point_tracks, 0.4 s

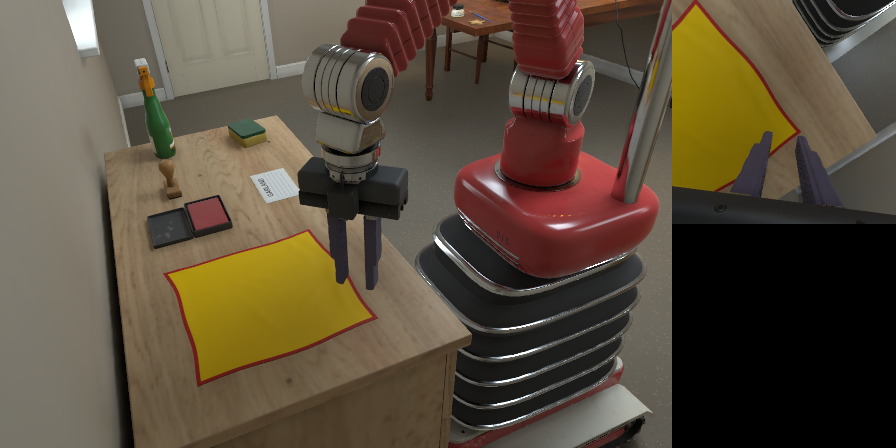R 29 71 722, 6 83 56, 93 16 -33, 32. Camera 1399, -6 -83 -56
0: (352.5, 200.8, 0.655)
1: (338.5, 270.7, 0.731)
2: (373.7, 277.9, 0.714)

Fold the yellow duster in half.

0: (357.8, 231.9, 0.678)
1: (343.7, 296.5, 0.754)
2: (377.9, 304.1, 0.737)
